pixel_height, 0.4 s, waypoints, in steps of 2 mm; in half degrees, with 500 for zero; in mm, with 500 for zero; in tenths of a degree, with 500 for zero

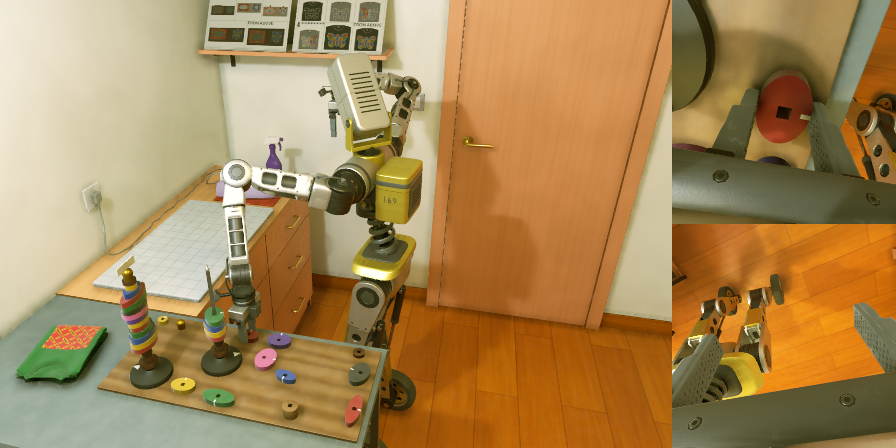R 5 638 1975, 0 100 0, 41 0 91, 110. L -281 1027 1235, 0 100 0, 32 0 95, 41. Base. Camera 1894, -1 47 88, 100 2 0

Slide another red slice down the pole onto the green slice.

R339128628 L248324448500500500490 B500500500
